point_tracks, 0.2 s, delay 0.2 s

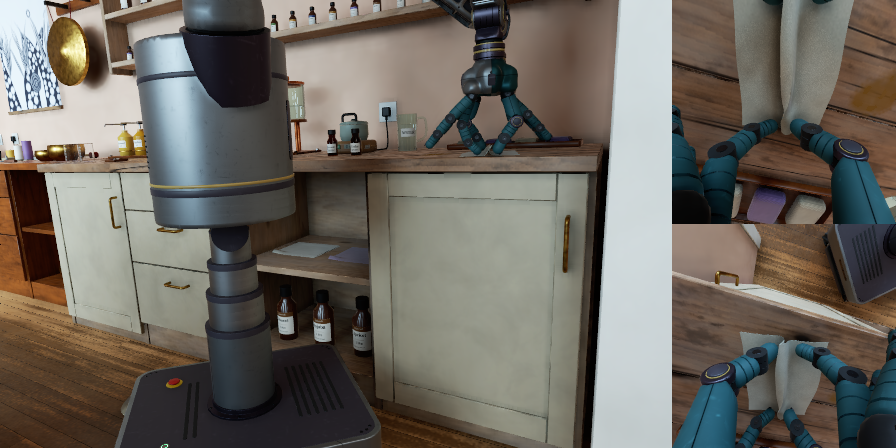R 437 -225 1327, 7 98 21, -97 2 26, 28, tips 0 -24 232, 37 164 206, 0 33 234, -37 164 207. L 495 -262 1497, 3 99 17, -97 -2 26, 20, tips 0 25 232, 37 -164 207, 0 -23 234, -37 -164 206. Camera 992, -5 -98 -20
0: (488.1, 101.1, 1.301)
1: (497.1, 143.9, 1.320)
2: (479.3, 144.9, 1.333)
3: (0.000, -0.024, 0.232)
4: (0.037, 0.164, 0.206)
5: (0.000, 0.033, 0.234)
6: (-0.037, 0.164, 0.207)
10: (489.8, 103.4, 1.477)
11: (482.2, 141.9, 1.502)
12: (495.3, 141.5, 1.492)
13: (0.000, 0.025, 0.232)
14: (0.037, -0.164, 0.207)
15: (0.000, -0.023, 0.234)
16: (-0.037, -0.164, 0.206)

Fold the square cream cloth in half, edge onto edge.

0: (487.8, 103.2, 1.302)
1: (495.9, 146.0, 1.322)
2: (479.9, 146.8, 1.333)
3: (0.000, -0.018, 0.232)
4: (0.037, 0.164, 0.207)
5: (0.000, 0.033, 0.235)
10: (489.4, 105.5, 1.478)
11: (483.8, 143.9, 1.502)
12: (492.9, 143.7, 1.495)
13: (0.000, 0.020, 0.231)
15: (0.000, -0.016, 0.234)
